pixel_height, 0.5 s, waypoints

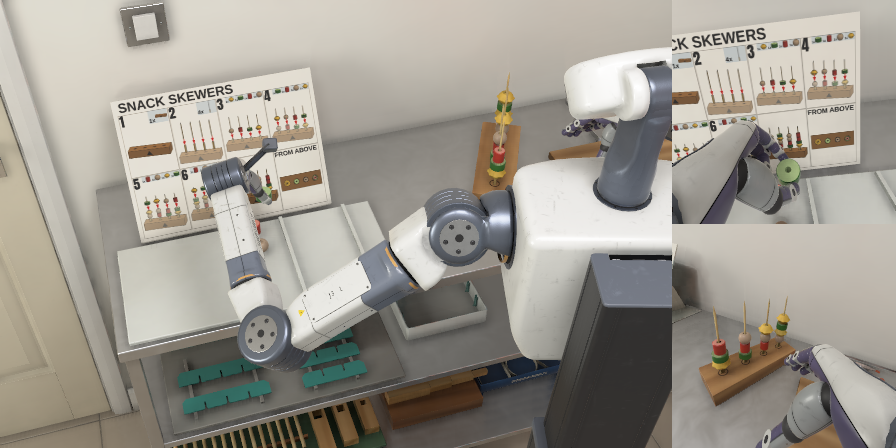R 497 1108 1365, -48 88 -2, -30 -14 94, 96, tips 15 -12 123, 21 106 124, 4 106 125, -13 107 122, -28 104 102. L -167 1142 1279, 43 87 25, 50 0 -87, 16, tips 15 -25 124, 15 -67 125, 6 -45 65, -11 -42 58, -22 -41 52. Base. Camera 1261, -1 69 72, 100 1 0

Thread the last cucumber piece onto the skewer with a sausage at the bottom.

R581149153 L307172144500516499485t501492498i501507499m500500500r501501501l501501501 B500500500
